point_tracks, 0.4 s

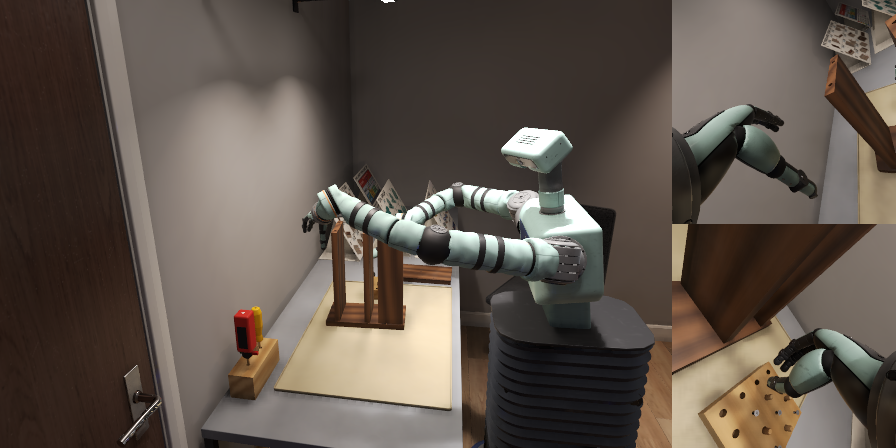R 152 177 1763, 4 95 31, -100 5 -3, 16, tips 13 25 104, 20 54 106, 5 54 105. L -61 40 1424, -9 84 53, 49 50 -71, 81, tips 13 10 103, 18 -89 104, 4 -89 105. Base. Camera 821, -4 -95 -31
0: (376.1, 240.7, 1.726)
1: (381.5, 271.3, 1.764)
2: (371.6, 271.8, 1.763)
3: (0.013, 0.025, 0.104)
4: (0.020, 0.054, 0.106)
5: (0.005, 0.054, 0.105)
10: (317.3, 201.3, 1.361)
11: (322.3, 245.8, 1.388)
12: (306.6, 228.0, 1.460)
13: (0.013, 0.010, 0.103)
14: (0.018, -0.089, 0.104)
15: (0.004, -0.089, 0.105)
base: (0.000, 0.000, 0.000)

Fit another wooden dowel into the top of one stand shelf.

0: (376.5, 240.3, 1.738)
1: (381.8, 270.8, 1.775)
2: (371.9, 271.4, 1.774)
4: (0.020, 0.054, 0.105)
10: (318.5, 199.4, 1.375)
11: (323.2, 243.6, 1.401)
12: (307.7, 226.3, 1.473)
13: (0.013, 0.010, 0.104)
14: (0.017, -0.089, 0.105)
15: (0.004, -0.090, 0.105)
base: (0.002, -0.031, 0.005)
